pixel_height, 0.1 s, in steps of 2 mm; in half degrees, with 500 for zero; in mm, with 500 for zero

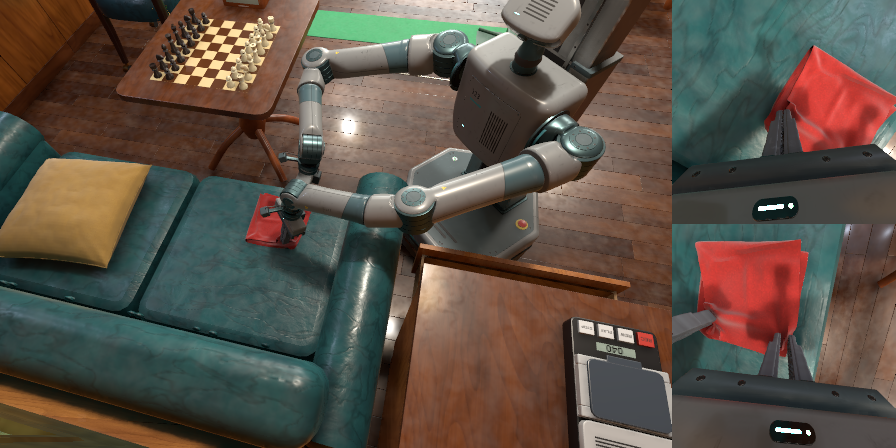R -170 1128 735, -21 97 -13, 23 17 96, 14. L -225 1131 585, -27 96 -5, -47 -8 88, 2. Camera 1604, -4 87 49, 100 5 0

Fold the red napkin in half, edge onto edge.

R301198245500500500500 L285238234498500510498
